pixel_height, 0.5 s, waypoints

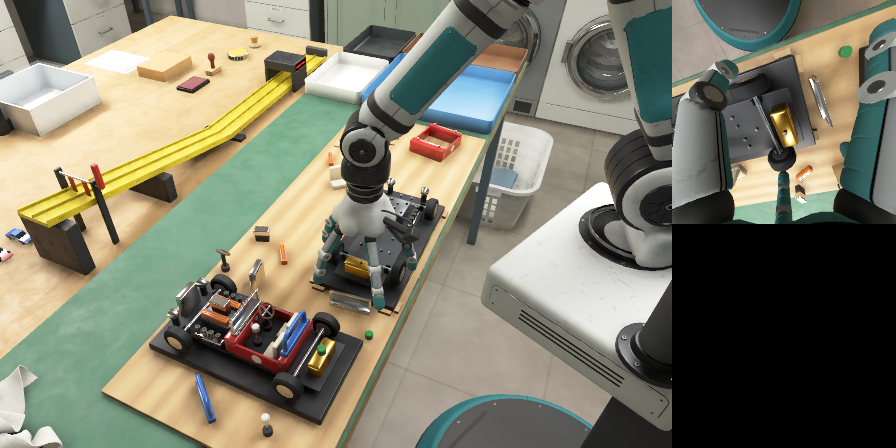R 45 652 666, 0 100 0, -99 0 13, 158, tips 0 -88 146, 113 -37 129, 52 71 147, -52 71 147, -110 -36 132. Base. Camera 730, 0 65 76, 100 0 0

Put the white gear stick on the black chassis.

R361256084t500502500i500500500m499499500r501499500l497499497
